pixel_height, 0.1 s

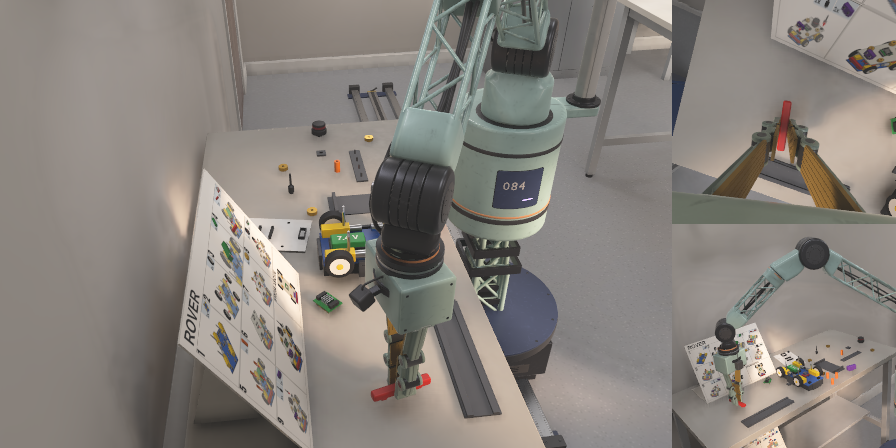R 83 743 626, -1 100 0, -35 0 94, 15. Base. Camera 798, -2 58 81, 100 3 0

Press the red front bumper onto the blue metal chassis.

R401378054500500500485 B500500500
